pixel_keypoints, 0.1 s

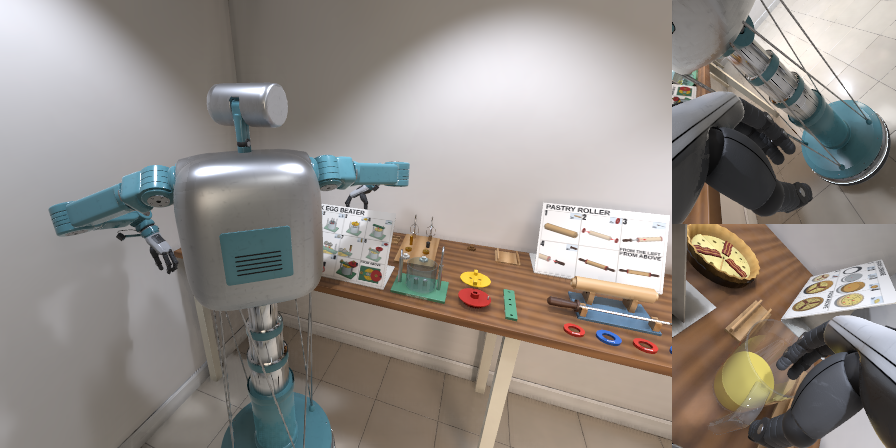R 101 -61 1580, 0 93 38, -93 -14 35, 58, tips 15 10 125, 21 83 126, 4 83 125. L -657 172 1271, 1 92 39, -91 -16 39, 33, tips 15 -23 125, 21 -71 126, 4 -71 125. Base. Camera 1585, -1 -92 -38

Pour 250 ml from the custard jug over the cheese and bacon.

R520451504529488502511484506t500500500i500500500m500500500 L323523500t500500500i500501500m500500500 B500500500
